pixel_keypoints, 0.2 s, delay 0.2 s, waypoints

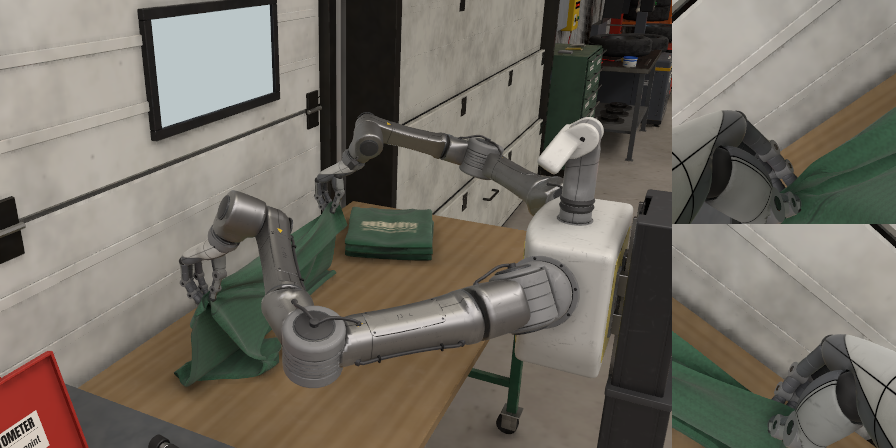R -17 -44 1948, 1 93 37, -90 -16 42, 3, tips 17 43 133, 25 62 135, 7 62 136, -11 56 131. L -272 148 1470, 1 93 37, 90 15 -41, 4, tips 17 -41 134, 24 -61 136, 7 -61 135, -11 -57 132. Base. Camera 1697, -1 -93 -37

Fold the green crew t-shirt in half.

R486404502489465503484464501t501512496i499492497m499496498r500500500 L359512502367591503360589501t502484494i499510497m500505498r500501498 B500499500
